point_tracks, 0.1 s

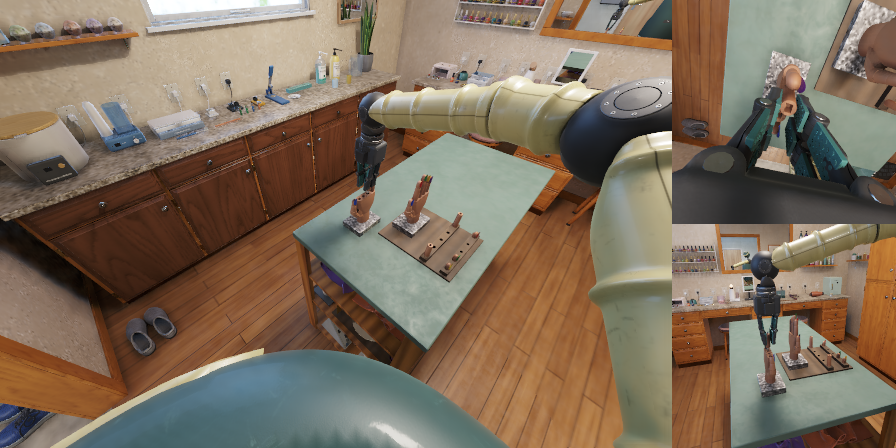R 101 -141 818, -1 69 73, 69 53 -49, 17. Base. Camera 685, 0 -70 -72
0: (369.5, 147.6, 0.731)
1: (361.4, 178.1, 0.827)
2: (369.7, 183.0, 0.809)
base: (0.000, 0.000, 0.000)

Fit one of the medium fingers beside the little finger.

0: (369.5, 149.3, 0.734)
1: (362.1, 179.9, 0.829)
2: (368.9, 183.9, 0.814)
